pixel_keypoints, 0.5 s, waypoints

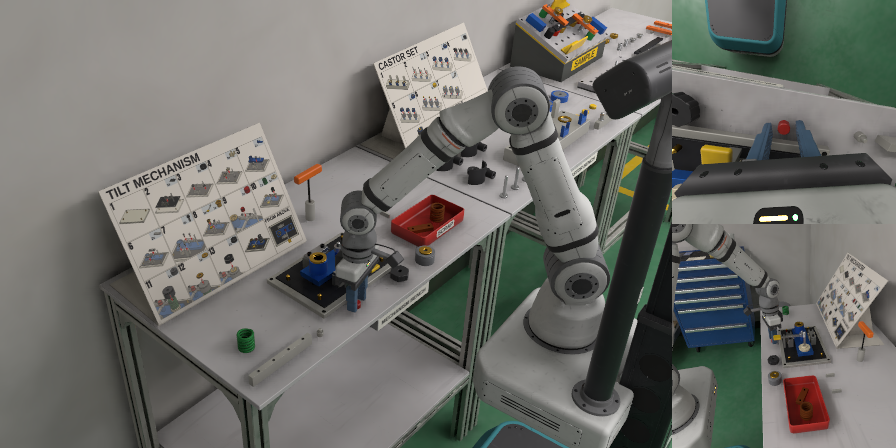R 44 162 1633, 0 82 57, -46 50 -73, 33. Camera 1081, 0 -82 -57

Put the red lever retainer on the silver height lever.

R521548502522610494518619509
